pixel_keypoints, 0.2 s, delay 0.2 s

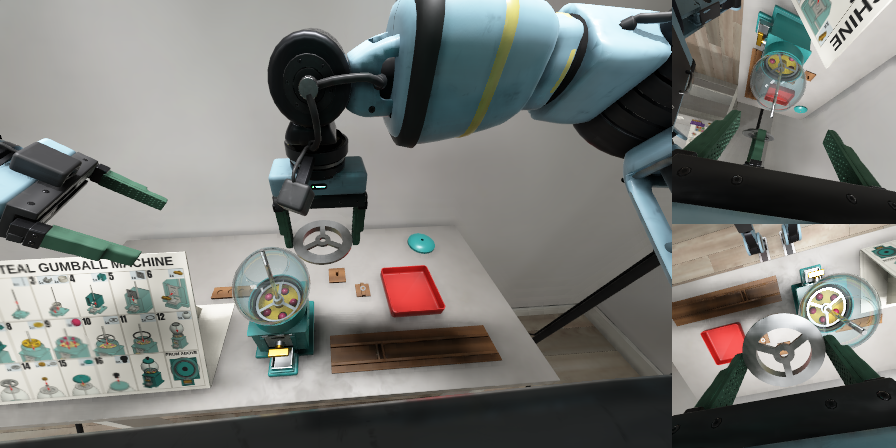R -21 20 346, 1 74 67, -100 5 -4, 91. L -262 1 303, 65 44 62, -25 -65 72, 99. Base. Camera 576, 0 -74 -67

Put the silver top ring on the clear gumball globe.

R443408491489513492424518493 L170425505322463503289551504
